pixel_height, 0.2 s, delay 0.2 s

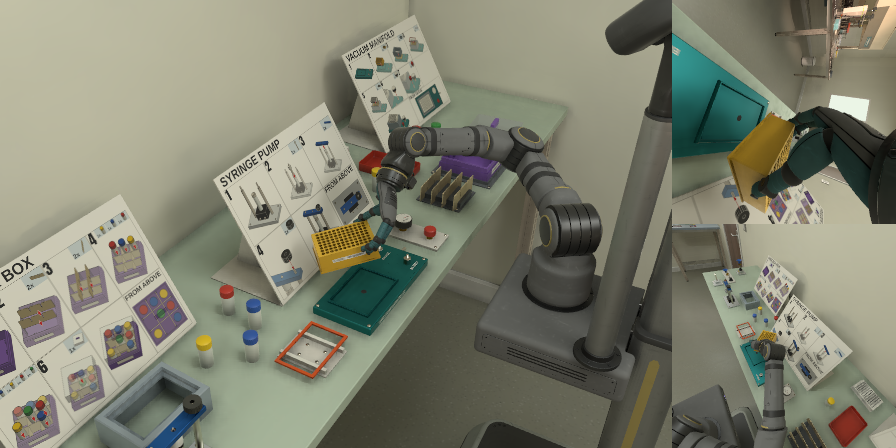R 50 842 1196, -68 73 -10, 24 8 -97, 76, tips 13 -9 103, 18 80 105, 4 80 106. Base. Camera 974, 0 56 83, 100 1 0

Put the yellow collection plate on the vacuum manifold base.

R368240122498431509485t499512502i500486501m500493500 B500500500
